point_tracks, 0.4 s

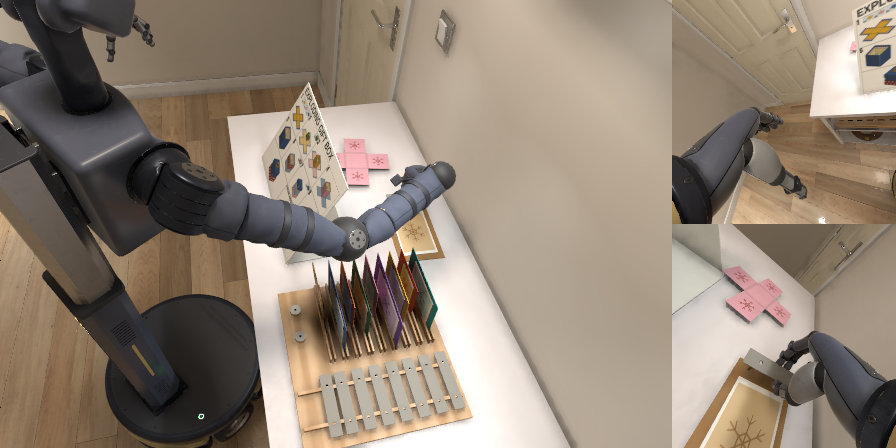R 211 -85 1294, -7 58 81, -13 -81 57, 22, tips 15 28 124, 23 64 125, 6 65 125, -10 43 56, -22 42 51. L -541 -460 1176, -6 63 78, -66 56 -50, 96, tips 15 12 123, 21 -106 124, 4 -106 125, -13 -107 122, -28 -104 102. Base. Camera 1002, 6 -63 -78
0: (416.5, 165.4, 1.197)
1: (409.3, 199.4, 1.282)
2: (406.0, 188.3, 1.306)
3: (0.015, 0.028, 0.124)
4: (0.023, 0.064, 0.125)
5: (0.006, 0.065, 0.125)
6: (-0.010, 0.043, 0.056)
7: (-0.022, 0.042, 0.051)
10: (115.2, 2.4, 1.082)
11: (109.6, 56.5, 1.147)
12: (148.9, 40.7, 1.205)
13: (0.015, 0.012, 0.123)
14: (0.021, -0.106, 0.124)
15: (0.004, -0.106, 0.125)
16: (-0.013, -0.107, 0.122)
17: (-0.028, -0.104, 0.102)
base: (0.000, 0.000, 0.000)

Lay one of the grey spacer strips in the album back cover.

0: (416.1, 166.1, 1.200)
1: (408.4, 198.0, 1.289)
2: (406.3, 190.8, 1.305)
3: (0.016, 0.036, 0.122)
4: (0.023, 0.060, 0.124)
5: (0.006, 0.062, 0.124)
7: (-0.021, 0.041, 0.052)
10: (115.1, 2.4, 1.082)
11: (109.5, 56.5, 1.146)
12: (148.9, 40.7, 1.204)
